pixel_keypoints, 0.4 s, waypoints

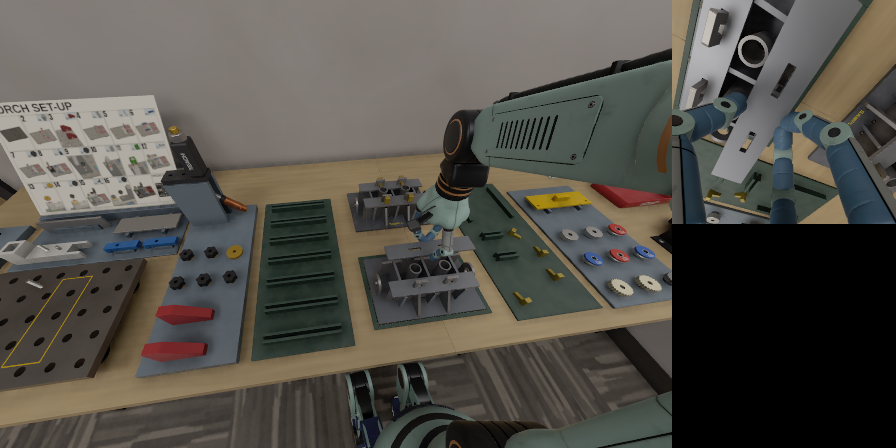R 210 35 518, 1 64 77, -13 -76 64, 21, tips 0 -44 146, 5 2 146, -5 2 146. Base. Camera 536, 0 -64 -77

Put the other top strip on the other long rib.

R606470511591538503584512515t500523494i474486479m526486479 B501501500
